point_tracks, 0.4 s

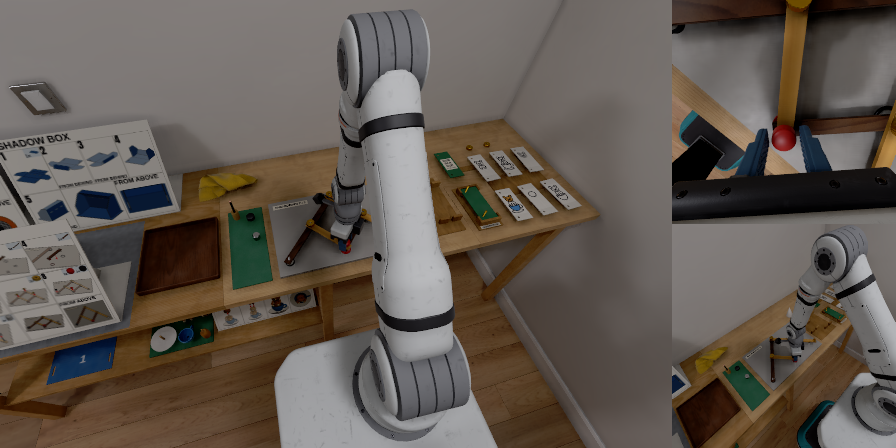R 29 52 894, 0 60 80, 42 -72 55, 34. Base. Head -14 53. Camera 803, 0 -60 -80
0: (345.9, 215.3, 0.799)
1: (341.0, 247.6, 0.879)
2: (348.3, 233.7, 0.909)
base: (0.000, 0.000, 0.000)
head: (-0.243, 0.925)

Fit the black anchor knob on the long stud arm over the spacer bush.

0: (346.0, 213.8, 0.794)
1: (340.5, 247.2, 0.873)
2: (348.7, 231.7, 0.906)
